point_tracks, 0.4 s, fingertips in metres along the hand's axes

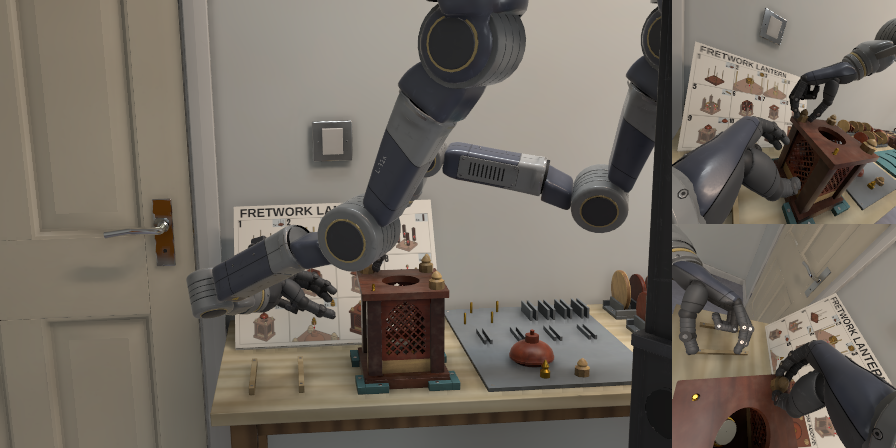R 59 74 1512, 2 98 21, -85 -9 51, 18, tips 15 30 124, 23 64 126, 6 63 125, -10 41 57, -22 41 52. L -15 138 1430, 87 43 23, 4 42 -91, 51, tips 15 -14 125, 24 -80 126, 6 -80 126, -10 -40 66, -21 -39 59. Base. Camera 581, -3 -98 -21
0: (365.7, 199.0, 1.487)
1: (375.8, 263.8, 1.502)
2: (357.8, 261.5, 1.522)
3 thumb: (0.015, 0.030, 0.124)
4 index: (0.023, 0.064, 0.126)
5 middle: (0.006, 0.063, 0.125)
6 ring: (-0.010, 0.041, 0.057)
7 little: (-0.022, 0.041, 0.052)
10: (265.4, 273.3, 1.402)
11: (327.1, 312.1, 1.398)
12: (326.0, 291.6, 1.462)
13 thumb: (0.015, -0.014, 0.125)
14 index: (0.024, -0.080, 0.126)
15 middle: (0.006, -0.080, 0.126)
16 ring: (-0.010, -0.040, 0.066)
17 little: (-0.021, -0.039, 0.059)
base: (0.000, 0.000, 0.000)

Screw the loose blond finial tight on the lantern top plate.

0: (365.0, 199.0, 1.487)
1: (368.6, 264.1, 1.501)
2: (364.0, 261.3, 1.522)
3 thumb: (0.018, 0.049, 0.118)
4 index: (0.022, 0.053, 0.122)
5 middle: (0.005, 0.051, 0.121)
7 little: (-0.022, 0.042, 0.051)
10: (265.6, 273.3, 1.402)
11: (327.2, 312.1, 1.398)
12: (326.1, 291.5, 1.463)
